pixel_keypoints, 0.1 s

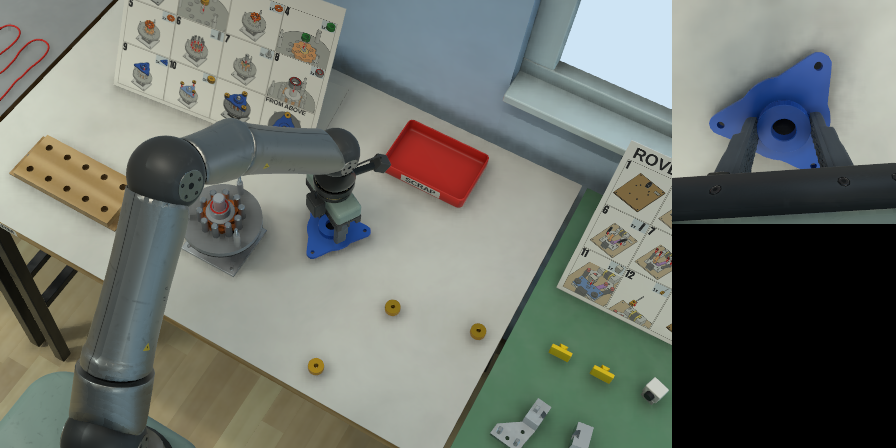R -8 1 1702, -3 51 86, 49 75 -43, 47. Base. Camera 2303, 3 -52 -86

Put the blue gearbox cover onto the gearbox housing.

R496431484485469484502505486 B500500500
